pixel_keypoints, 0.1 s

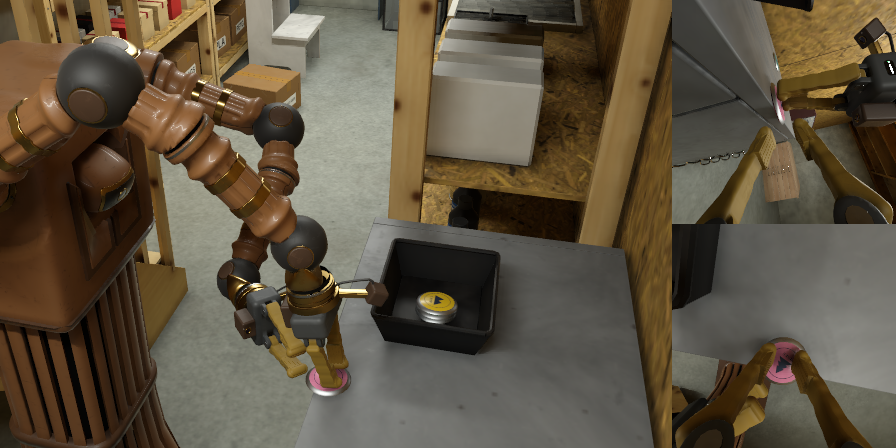R -4 202 1043, 20 85 49, -25 53 -81, 22. L -60 194 1086, 48 48 -73, 1 -83 -55, 24. Camera 1665, 1 -84 -55

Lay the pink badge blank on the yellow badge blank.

R473612502495697504487730500 L426633496461687496460721496
